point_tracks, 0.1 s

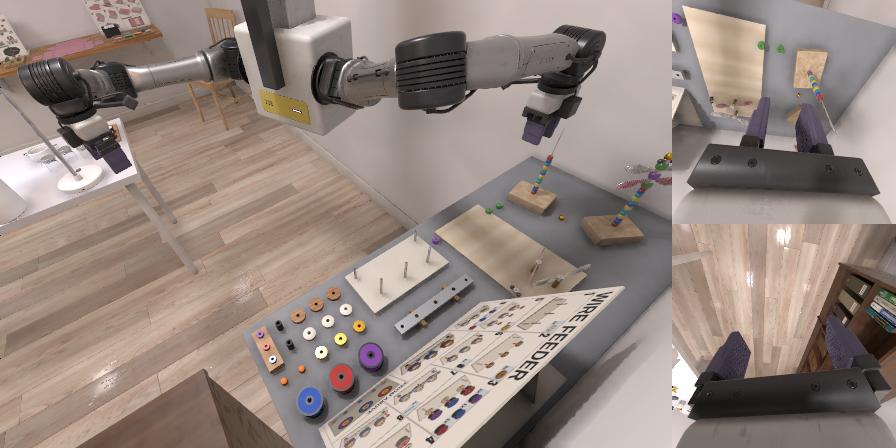R -519 -151 715, 10 68 72, 79 39 -48, 94. L 456 -204 701, 11 69 72, 83 -46 31, 35. Base. Camera 1450, -10 -68 -72
0: (72.2, 107.5, 0.628)
1: (98.7, 150.2, 0.742)
2: (120.6, 164.7, 0.687)
10: (559.2, 78.2, 0.615)
11: (544.7, 128.1, 0.710)
12: (529.5, 137.0, 0.693)
base: (0.000, 0.000, 0.000)

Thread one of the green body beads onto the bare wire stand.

0: (72.4, 107.5, 0.628)
1: (98.9, 150.2, 0.742)
2: (120.8, 164.7, 0.688)
10: (540.7, 102.6, 0.640)
11: (528.9, 147.6, 0.735)
12: (513.9, 156.7, 0.718)
